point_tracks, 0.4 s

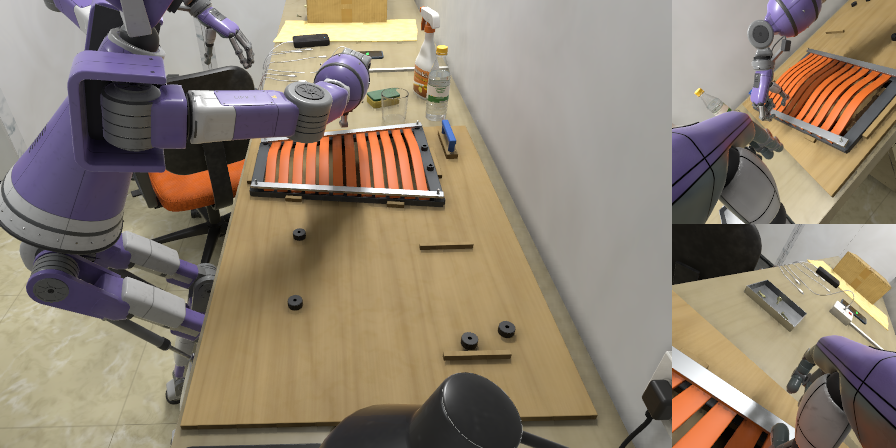R 13 -279 1421, 3 80 60, -18 -59 79, 21, tips 17 21 106, 17 72 108, 6 43 72, -10 40 65. L -297 -442 1408, 3 79 61, -96 -15 24, 96, tips 15 12 123, 21 -106 124, 4 -106 125, -13 -107 122. Base. Camera 1479, -3 -79 -61
0: (338.9, 79.5, 1.348)
1: (341.2, 124.8, 1.405)
2: (338.4, 118.3, 1.437)
3: (0.017, 0.021, 0.106)
4: (0.017, 0.072, 0.108)
5: (0.006, 0.043, 0.072)
6: (-0.010, 0.040, 0.065)
10: (218.9, 15.5, 1.334)
11: (207.0, 59.5, 1.422)
12: (245.7, 62.8, 1.394)
13: (0.015, 0.012, 0.123)
14: (0.021, -0.106, 0.124)
15: (0.004, -0.106, 0.125)
16: (-0.013, -0.107, 0.122)
base: (0.000, 0.000, 0.000)

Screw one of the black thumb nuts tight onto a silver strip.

0: (338.3, 66.1, 1.327)
1: (340.7, 112.7, 1.383)
2: (337.8, 106.4, 1.415)
5: (0.006, 0.043, 0.074)
10: (218.9, 15.5, 1.335)
11: (207.0, 59.5, 1.422)
12: (245.7, 62.7, 1.394)
